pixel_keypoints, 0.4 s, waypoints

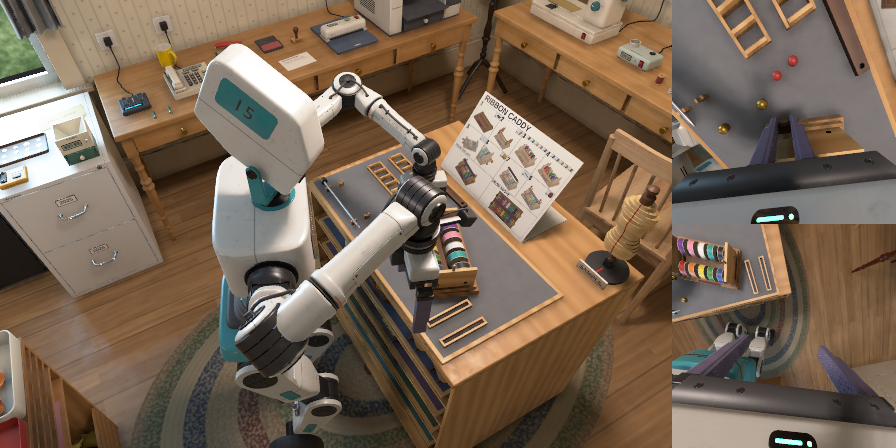R 144 136 932, 6 66 75, 11 74 -66, 128. L 264 -26 1531, 6 66 75, 100 -10 1, 22. Base. Camera 1212, -6 -66 -75

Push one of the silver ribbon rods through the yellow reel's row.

L585447498586488498580489498 B500500500
